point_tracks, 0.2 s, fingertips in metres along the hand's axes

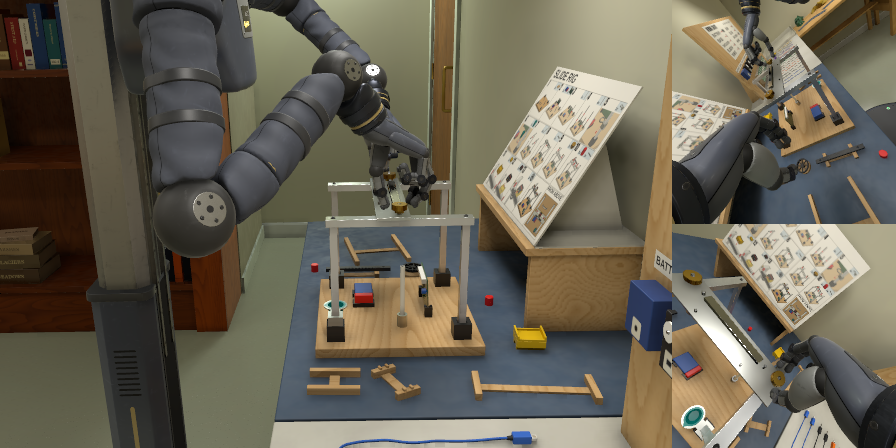R 100 -40 1033, 2 96 29, 95 -11 29, 32, tips 15 24 125, 24 70 126, 6 70 125, -10 41 66, -21 39 59. L 89 -116 1406, 4 98 17, -15 -16 97, 33, tips 15 -23 124, 23 -70 125, 6 -71 125, -10 -40 66, -22 -39 59. Base. Camera 1362, -2 -95 -30
0: (398.6, 121.9, 0.998)
1: (382.9, 199.4, 1.025)
2: (412.8, 196.2, 1.041)
3 thumb: (0.015, 0.024, 0.125)
4 index: (0.024, 0.070, 0.126)
5 middle: (0.006, 0.070, 0.125)
6 ring: (-0.010, 0.041, 0.066)
7 little: (-0.021, 0.039, 0.059)
10: (374.6, 112.7, 1.385)
11: (373.9, 168.2, 1.431)
12: (379.2, 170.2, 1.380)
13 thumb: (0.015, -0.023, 0.124)
14 index: (0.023, -0.070, 0.125)
15 middle: (0.006, -0.071, 0.125)
16 ring: (-0.010, -0.040, 0.066)
17 little: (-0.022, -0.039, 0.059)
base: (0.000, 0.000, 0.000)

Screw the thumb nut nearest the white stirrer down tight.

0: (398.9, 122.0, 0.997)
1: (386.5, 200.9, 1.017)
2: (409.1, 194.8, 1.049)
6 ring: (-0.010, 0.041, 0.065)
10: (374.7, 112.8, 1.386)
11: (374.0, 168.2, 1.432)
12: (379.3, 170.2, 1.381)
17 little: (-0.021, -0.039, 0.059)
